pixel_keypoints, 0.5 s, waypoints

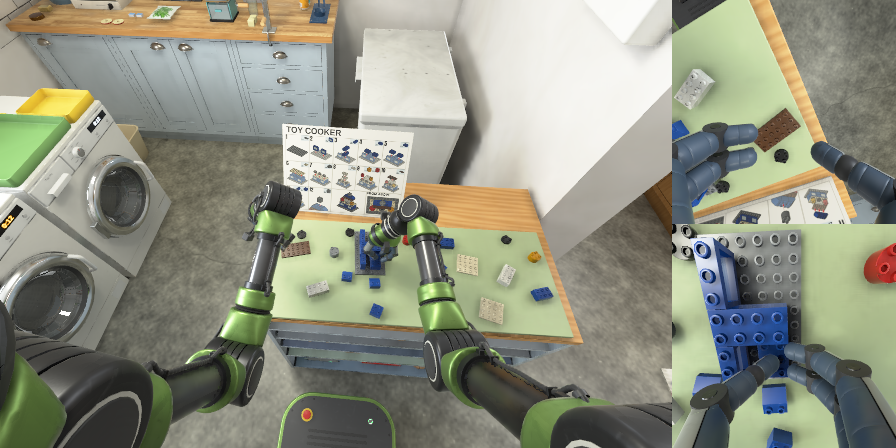R 136 98 944, 0 56 83, 100 -2 1, 6, tips 0 -13 146, 12 9 146, -12 10 147. L -179 43 874, 0 56 83, -82 -47 32, 44, tips 0 31 129, 12 -30 130, -12 -30 131. Base. Camera 897, 0 -56 -83

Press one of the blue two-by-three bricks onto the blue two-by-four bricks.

R548514492540545493546545493t500502499i500501500m500500500 L429484498428512500447531497t500500500i500500500m500500500 B500500500
